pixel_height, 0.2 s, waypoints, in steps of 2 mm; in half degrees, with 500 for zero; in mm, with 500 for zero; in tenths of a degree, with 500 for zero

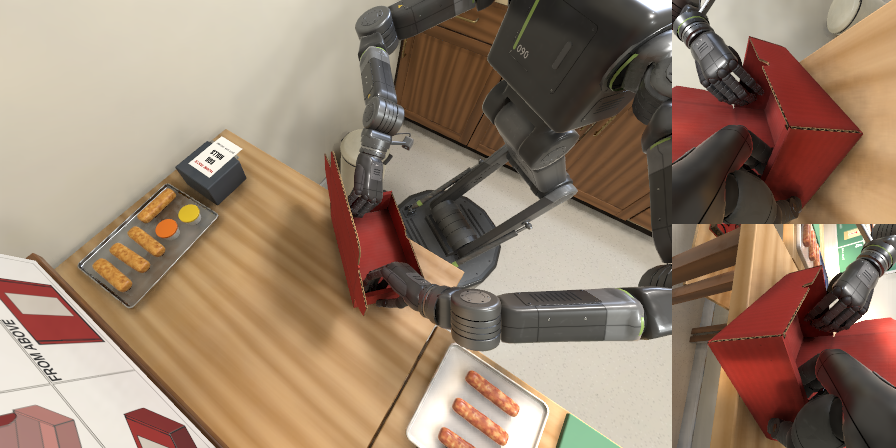R 31 643 393, -56 81 -18, 28 -2 -96, 4, tips 15 35 124, 23 53 125, 4 54 124, -12 53 121, -27 53 109. L 86 644 181, -55 83 -11, 22 2 -97, 8, tips 15 -32 125, 21 -55 126, 4 -55 126, -13 -56 122, -28 -59 109. Base. Camera 1539, -1 88 48, 100 1 0

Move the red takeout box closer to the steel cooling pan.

R350208447500500500496t499526489i496482491m501495498r500498499l501498499 L378294447500500500492t501485495i500505497m501503498r500504500l500507500 B500500500
